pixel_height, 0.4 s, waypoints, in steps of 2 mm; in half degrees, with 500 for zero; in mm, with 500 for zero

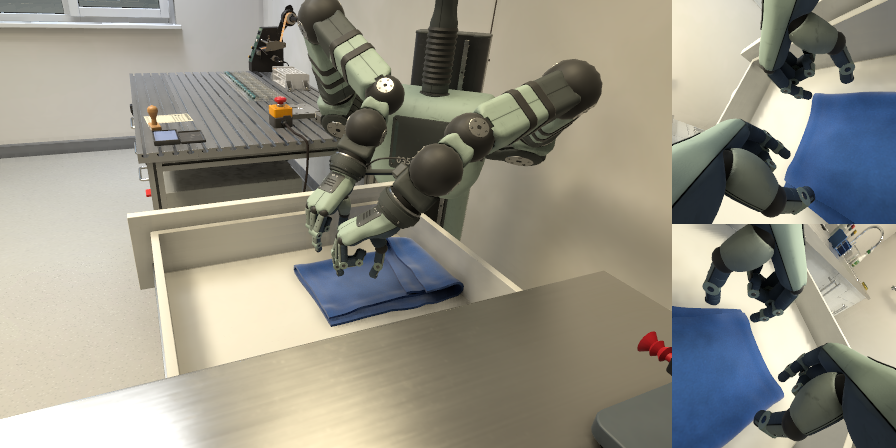R 4 389 698, 0 100 0, -68 0 -73, 25, tips 12 14 104, 13 65 105, 5 37 63, -8 34 56. L 47 387 604, 0 100 1, 100 0 -5, 25, tips 13 -13 104, 13 -64 106, 6 -37 62, -8 -34 55. Camera 1221, 2 45 89, 100 -4 0

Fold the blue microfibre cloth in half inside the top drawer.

R316245412500500500499t500500500i500499500m500500500r500500500 L342275413500500501499t500499500i500500500m500500500r500499500
